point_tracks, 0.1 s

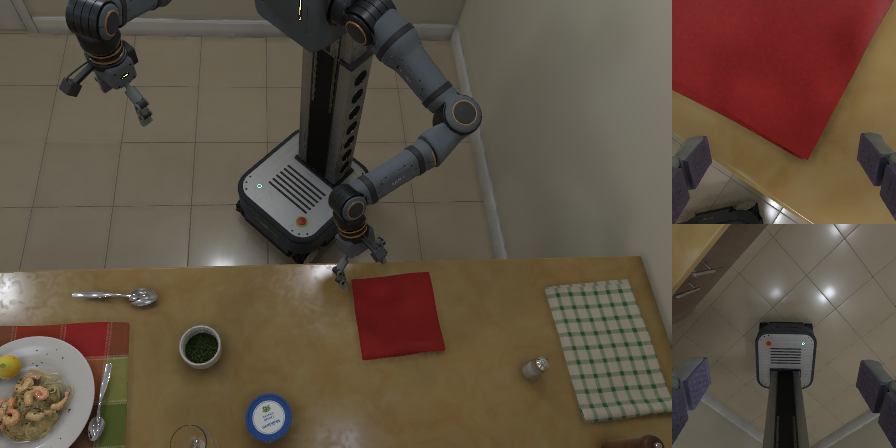R -418 -236 1121, -8 45 89, -75 -62 24, 106. L 67 122 1352, 18 74 65, -78 51 -36, 106. Camera 1295, 8 -45 -89
0: (109.7, 62.8, 1.014)
1: (147.1, 123.2, 1.106)
2: (105.7, 87.4, 1.136)
10: (354.6, 237.9, 1.274)
11: (342.3, 288.2, 1.330)
12: (382.3, 259.8, 1.375)

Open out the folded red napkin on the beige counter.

0: (109.7, 62.8, 1.014)
1: (147.1, 123.2, 1.105)
2: (105.7, 87.4, 1.136)
10: (357.4, 239.2, 1.282)
11: (346.5, 290.1, 1.335)
12: (387.2, 262.4, 1.376)
